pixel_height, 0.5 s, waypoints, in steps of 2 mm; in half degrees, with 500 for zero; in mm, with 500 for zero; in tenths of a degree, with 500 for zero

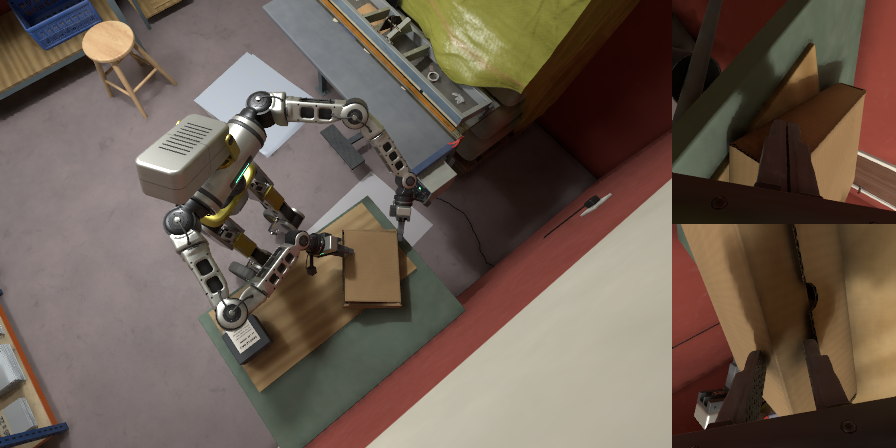R 31 1299 344, 72 69 -1, -69 72 1, 34. L 227 1349 413, -7 55 -83, -9 -84 -54, 0. Base. Camera 2233, 0 95 33, 100 0 0

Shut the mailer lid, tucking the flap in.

R344252468500500533493 L398237442500501500505 B500500500
